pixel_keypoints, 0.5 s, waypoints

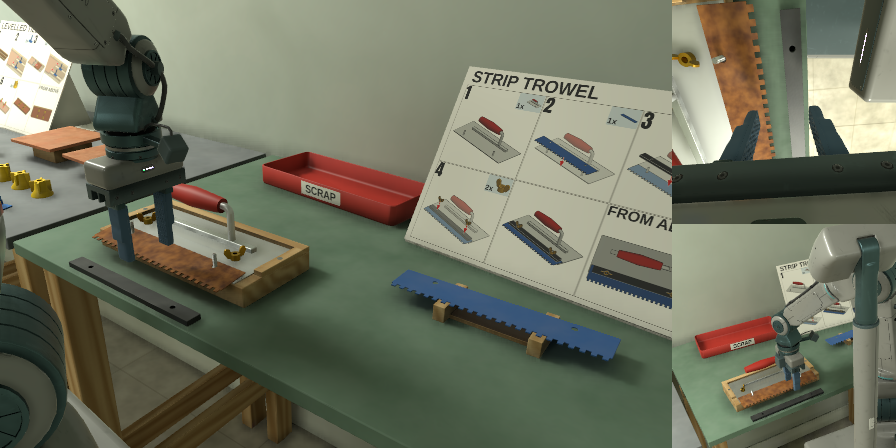R -246 25 737, -1 91 40, -59 32 -74, 50. Base. Camera 396, 1 -92 -40

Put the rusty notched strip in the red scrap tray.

R329368547361483547314511539 B500500500
